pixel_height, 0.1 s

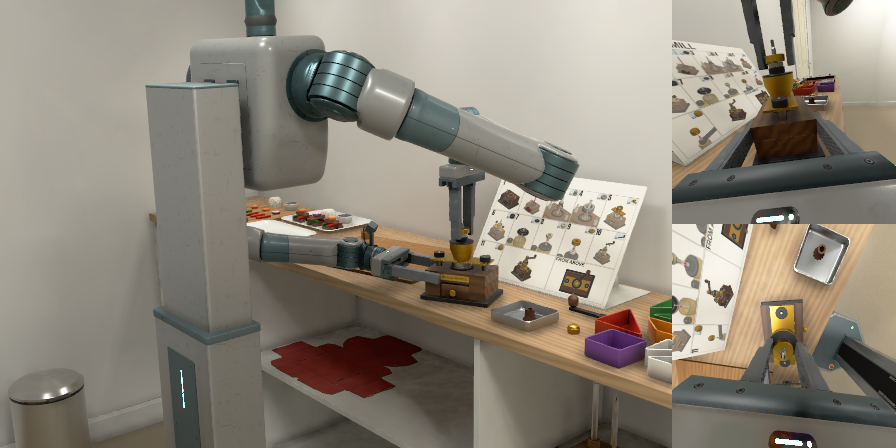R 285 443 1837, 0 100 0, -66 0 -75, 42. L 243 549 1862, 87 9 -48, -48 0 -88, 100. Base. Camera 607, -1 22 98, 100 3 0

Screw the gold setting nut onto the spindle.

R462230165500496500506 L443271058500499500490 B500500500
